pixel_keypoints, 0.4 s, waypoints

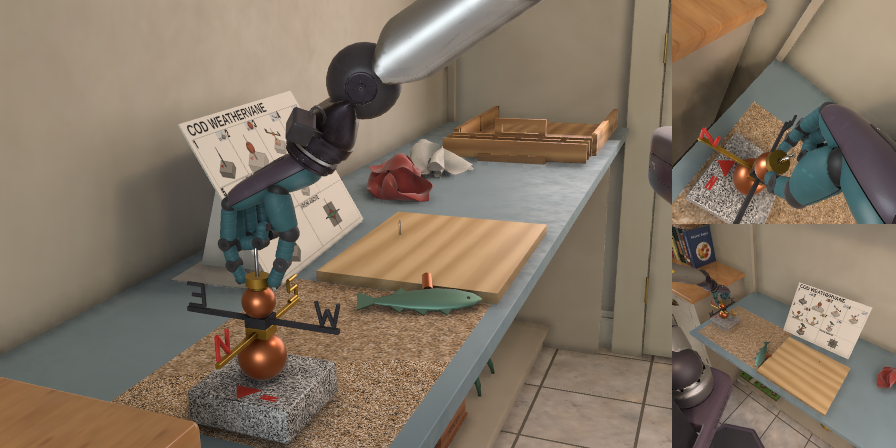R -84 53 871, 0 98 21, -94 -7 34, 14, tips 18 28 124, 15 68 125, 7 45 69, -10 41 62, -21 40 56. Base. Camera 1257, -3 -96 -28

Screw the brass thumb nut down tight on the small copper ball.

R421408500435573500411570499t481505500i517496500m500500499r500500500l500500500 B500500500
